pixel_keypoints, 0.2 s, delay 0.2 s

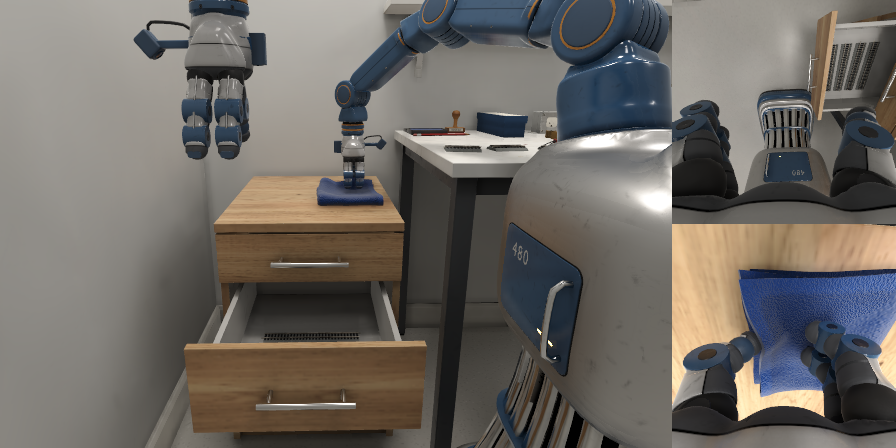R 45 -124 1168, 1 96 29, 3 29 -96, 39, tips 0 -33 116, 15 29 119, -15 29 119. L -120 -102 478, 0 96 29, -3 -29 96, 115, tips 0 72 116, 15 -71 117, -15 -71 117. Camera 563, 0 -96 -29

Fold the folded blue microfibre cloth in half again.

R516348493515412498516419489t500496500i500507499m500507499 L383184500
